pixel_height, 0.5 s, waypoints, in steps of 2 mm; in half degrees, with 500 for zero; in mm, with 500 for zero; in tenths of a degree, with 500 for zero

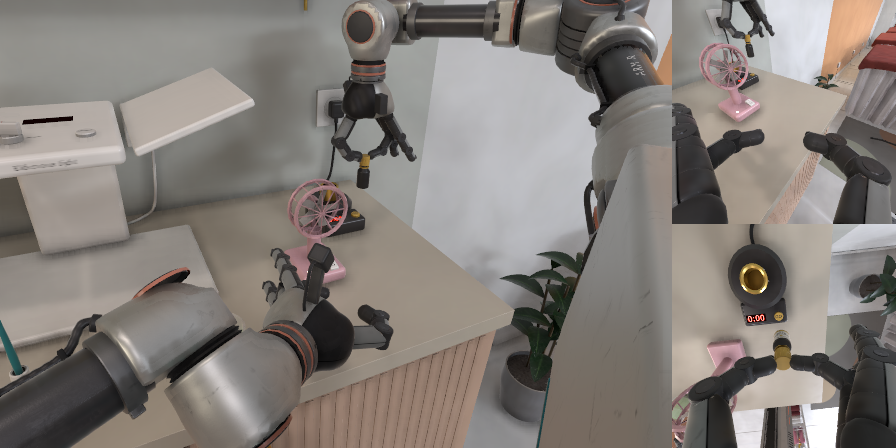R 68 305 800, 4 100 0, 90 -4 43, 12, tips 0 -17 128, 23 78 145, 0 13 130, -23 89 140. L 27 347 434, 38 30 87, 89 12 -43, 39, tips 0 29 129, 23 -100 131, 0 -28 131, -23 -100 131. Base. Camera 1320, 2 49 87, 100 -4 0

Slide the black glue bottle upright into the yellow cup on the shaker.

R332150504502494501488t500514492m500478485r500500500 L345299487500500500499t500500500i500497497m500500500r500497497 B500500500
